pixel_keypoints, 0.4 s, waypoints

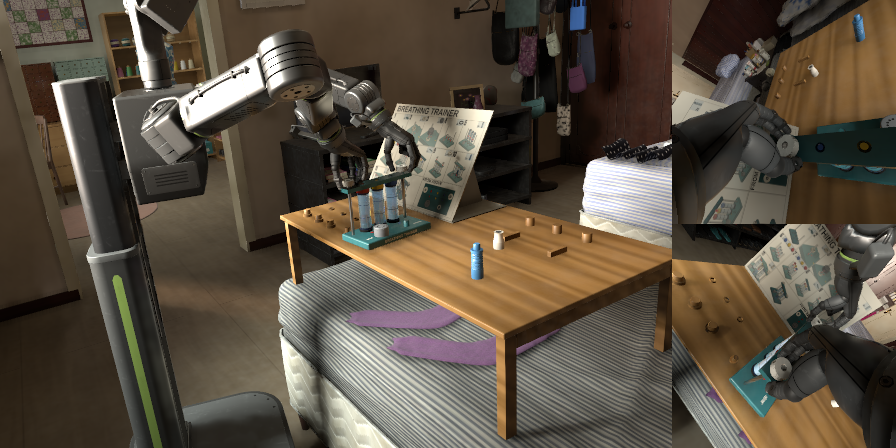R 27 -100 1328, 9 95 29, 67 -27 69, 35, tips 13 15 104, 18 63 106, 3 62 106, -11 60 102, -23 59 92. L 166 -144 1414, 9 94 33, -92 -5 38, 34, tips 14 -16 104, 20 -63 106, 5 -62 106, -9 -35 49, -18 -34 45. Base. Camera 698, -10 -94 -31

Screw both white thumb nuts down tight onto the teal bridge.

R507360498513438499510431501t499506500i500493499m500494499r500498500l500501499 L562343501557416487571411514t499495500i499506500m500506500r500502507l501502505 B500500500
